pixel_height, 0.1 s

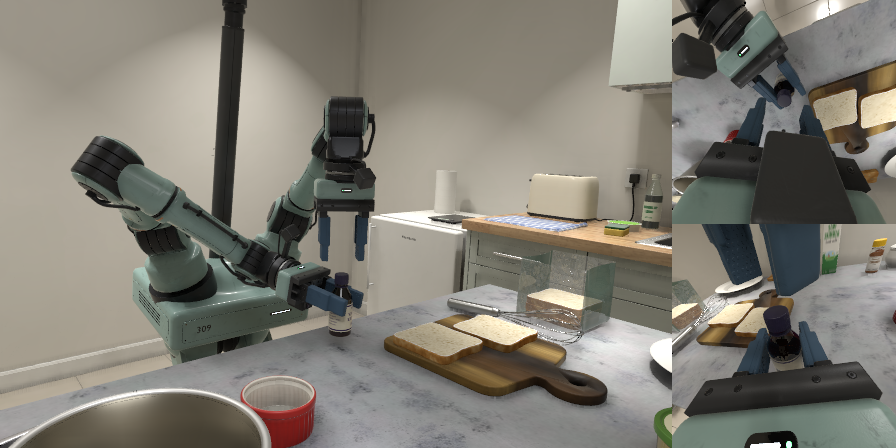R 28 264 806, 82 18 -55, -56 0 -83, 41. L 16 179 814, 0 100 0, 99 0 16, 50. Camera 341, 0 16 99, 100 -3 0

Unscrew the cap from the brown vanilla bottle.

R347301078500500500490 L341252162500500500496
